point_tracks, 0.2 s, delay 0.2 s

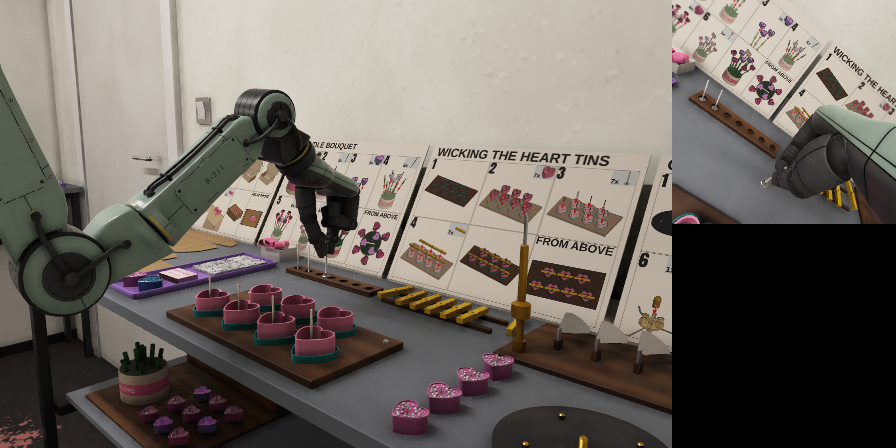R -17 37 986, 5 97 23, 71 -20 67, 0, tips 20 48 149, 22 66 150, 8 53 79, -13 50 70. Base. Camera 329, 0 -98 -19
0: (321.1, 174.8, 0.958)
1: (320.8, 245.9, 0.979)
2: (329.3, 243.2, 0.993)
3: (0.020, 0.048, 0.149)
4: (0.022, 0.066, 0.150)
5: (0.008, 0.053, 0.079)
6: (-0.013, 0.050, 0.070)
base: (0.000, 0.000, 0.000)

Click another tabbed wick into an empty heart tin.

0: (324.2, 179.3, 0.889)
1: (323.6, 255.8, 0.909)
2: (332.8, 252.9, 0.923)
3: (0.020, 0.053, 0.147)
4: (0.023, 0.061, 0.149)
